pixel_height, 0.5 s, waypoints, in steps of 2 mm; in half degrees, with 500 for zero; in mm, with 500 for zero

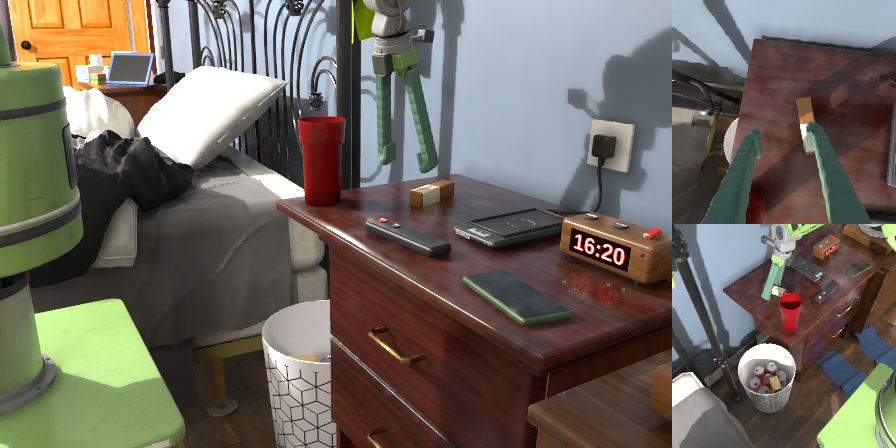R 141 255 1204, 16 97 18, 72 1 -70, 80. Camera 1067, 0 31 95, 100 1 0

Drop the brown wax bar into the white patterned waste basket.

R427164403500496497500
